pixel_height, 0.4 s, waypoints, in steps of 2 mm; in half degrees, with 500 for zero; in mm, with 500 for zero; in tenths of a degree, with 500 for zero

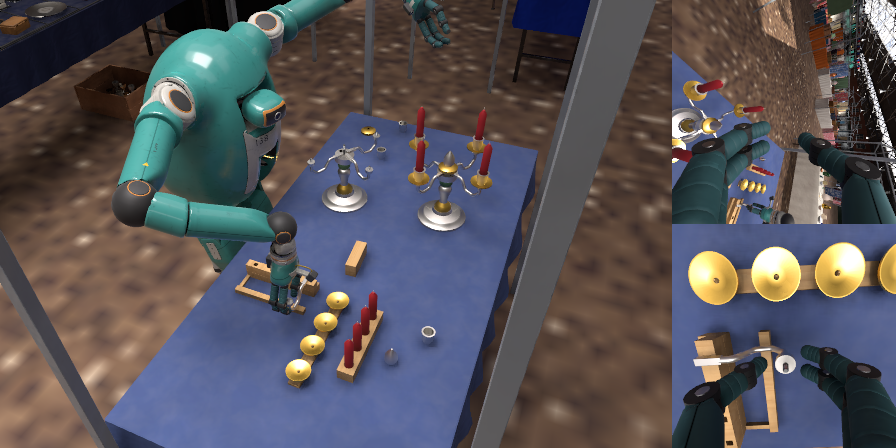R -131 1052 921, 1 100 0, -40 0 -92, 36, tips 0 -27 145, 12 26 146, -12 26 146. L 269 607 1427, 48 42 -77, 1 -88 -47, 30, tips 0 24 145, 12 -23 147, -12 -23 146. Base. Camera 1883, -1 66 75, 100 2 0

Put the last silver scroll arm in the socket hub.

R288299416500500500488t500506500i500494500m500493500 L443034638500500500501t500500500i500500499m500500500 B500500500
